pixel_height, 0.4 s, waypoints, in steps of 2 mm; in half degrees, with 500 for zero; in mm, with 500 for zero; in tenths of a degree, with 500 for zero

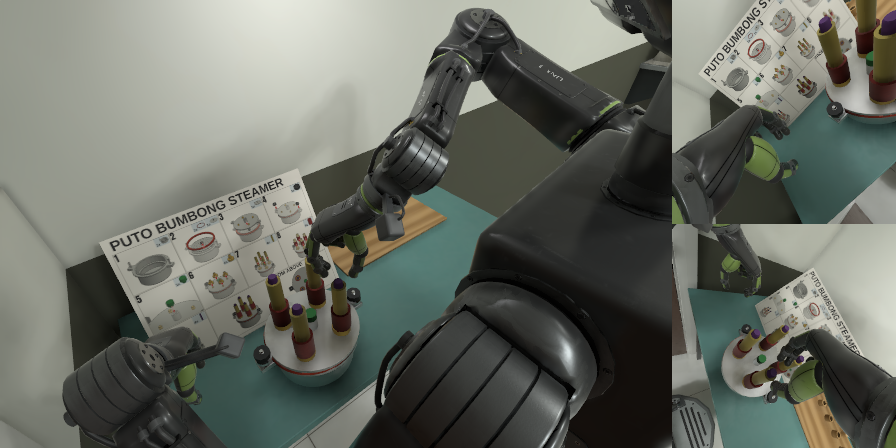R -18 401 389, 0 100 1, -97 0 23, 31, tips 15 24 125, 24 70 125, 7 70 125, -10 40 66, -22 39 59. L -246 498 260, 0 100 0, 35 0 -94, 41, tips 15 -19 124, 23 -75 125, 6 -75 125, -10 -40 66, -22 -39 60. Base. Camera 1470, -4 62 78, 100 6 0

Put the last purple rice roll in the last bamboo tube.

R352247543500493500509t500494500i500506500m500505500r500501499l500500500 L194379486500500500501t500500500i500501500m500500500r500500500l500501500 B500500500
